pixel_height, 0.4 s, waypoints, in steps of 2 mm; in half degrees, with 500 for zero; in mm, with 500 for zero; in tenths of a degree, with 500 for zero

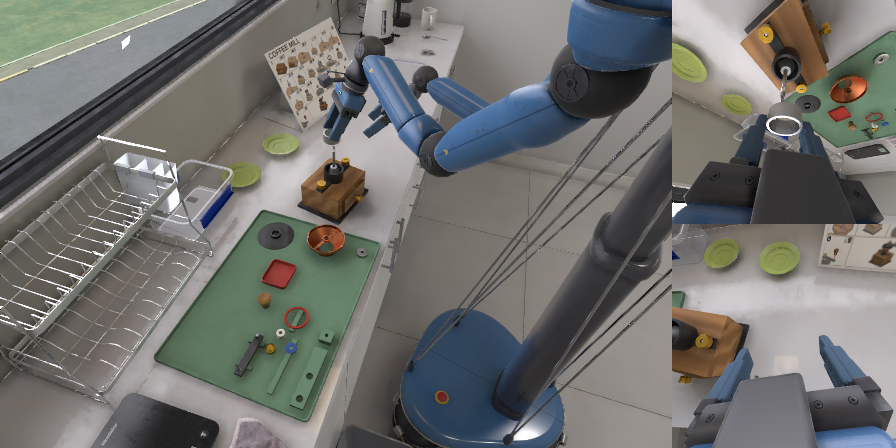R 120 735 1172, -64 75 13, 20 0 98, 94. L -6 629 968, -40 91 -11, 26 0 -97, 47. Base. Camera 1737, 1 71 70, 100 -1 0

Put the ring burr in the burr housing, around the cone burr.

R370123501 L333139536500500500490
